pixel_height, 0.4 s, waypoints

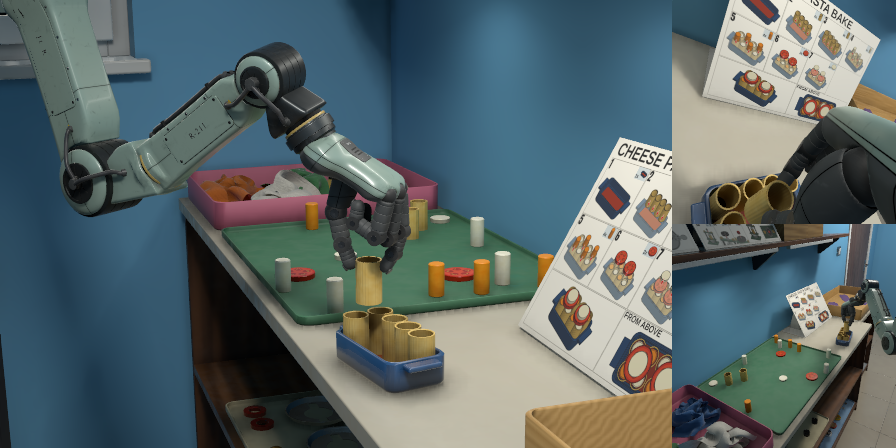R 34 356 1331, -2 100 2, 96 3 -29, 15, tips 20 32 149, 20 79 150, 8 54 76, -13 51 67. Base. Camera 501, 0 23 97, 100 2 0

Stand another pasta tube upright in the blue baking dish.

R371269134499503500485t501510498i502490498m500499501r500499501
